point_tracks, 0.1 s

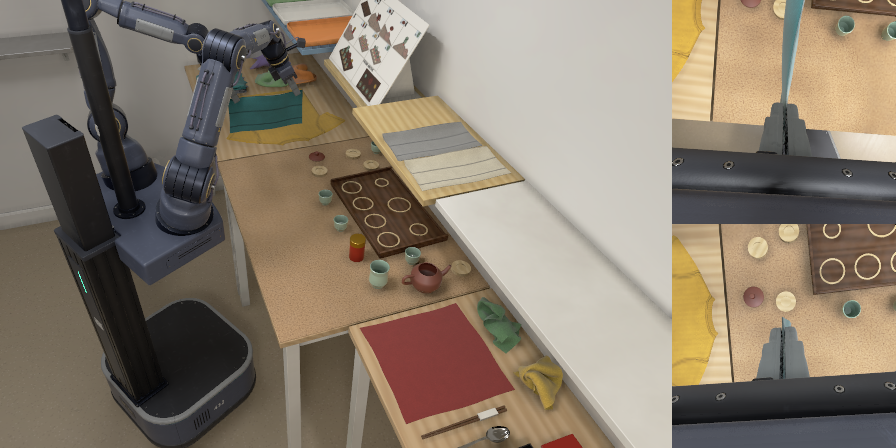R -133 -441 1786, 36 58 73, 35 64 -69, 2. L -324 -406 1736, 38 62 69, 35 59 -73, 2. Base. Camera 1993, 3 -76 -65
0: (279.2, 60.7, 1.699)
1: (293.9, 88.3, 1.794)
2: (296.0, 91.4, 1.779)
10: (214.3, 66.3, 1.653)
11: (234.9, 98.4, 1.728)
12: (233.4, 95.5, 1.744)
base: (0.000, 0.000, 0.000)

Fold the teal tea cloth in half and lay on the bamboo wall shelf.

0: (282.7, 55.7, 1.663)
1: (297.3, 84.0, 1.759)
2: (299.2, 86.9, 1.745)
10: (215.8, 61.1, 1.620)
11: (237.0, 94.2, 1.692)
12: (235.6, 91.7, 1.707)
